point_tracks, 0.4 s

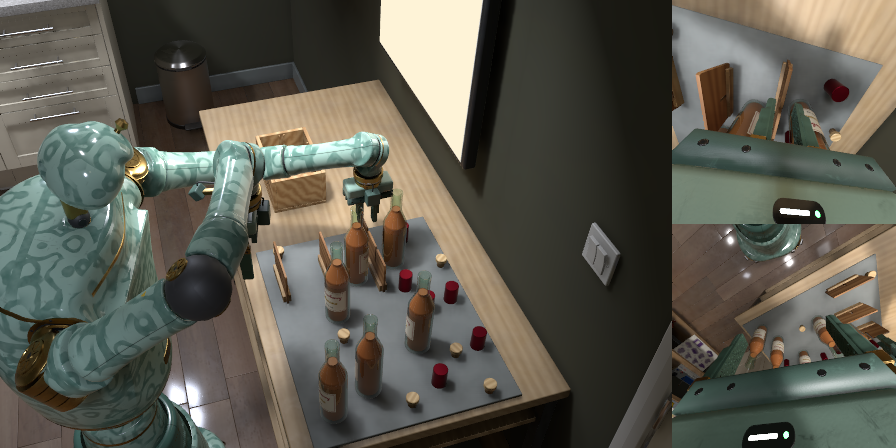R -163 49 1365, 1 72 69, -2 -69 72, 110. L 76 -16 1760, 1 72 69, 96 -21 20, 24. Base. Camera 2161, -1 -72 -69
0: (242.5, 202.0, 1.281)
1: (246.8, 274.3, 1.318)
2: (251.0, 225.0, 1.411)
10: (367.0, 179.2, 1.677)
11: (374.6, 214.8, 1.764)
12: (357.6, 218.5, 1.755)
base: (0.000, 0.000, 0.000)

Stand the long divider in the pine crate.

0: (242.4, 202.1, 1.281)
1: (246.7, 274.4, 1.318)
2: (251.0, 225.0, 1.411)
10: (366.8, 181.0, 1.680)
11: (374.4, 216.3, 1.767)
12: (357.4, 220.0, 1.759)
